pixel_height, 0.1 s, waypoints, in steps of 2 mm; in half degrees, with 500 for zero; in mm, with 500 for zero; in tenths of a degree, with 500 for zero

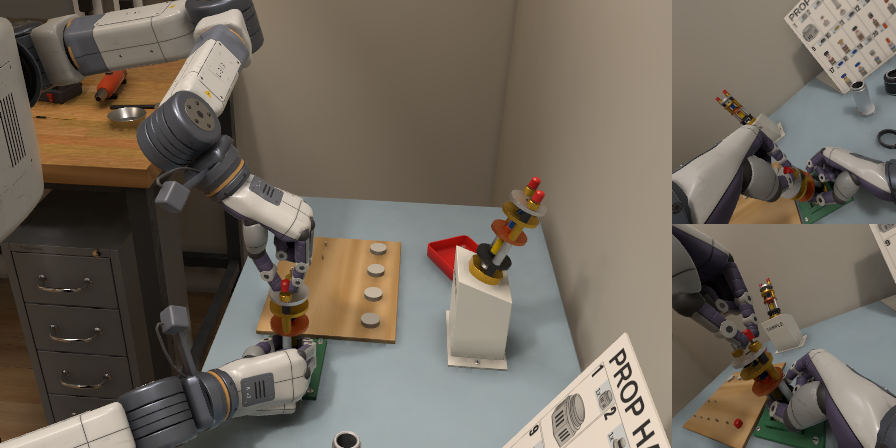R -57 611 744, 16 36 92, 99 -12 -12, 8, tips 22 30 124, 17 63 125, 6 43 72, -10 40 65, -21 39 58. L -59 501 732, 7 100 4, -99 6 12, 0, tips 15 -36 124, 17 -56 126, 6 -44 64, -10 -41 57, -21 -40 52. Base. Camera 1475, 0 50 87, 100 -1 0

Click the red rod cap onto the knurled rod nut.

R289353425498500502501t493499500i498501500m501500499r500500500l500500500 L287281487499500501500t504477490i503524489m500499498r500499499l501500501 B500500500
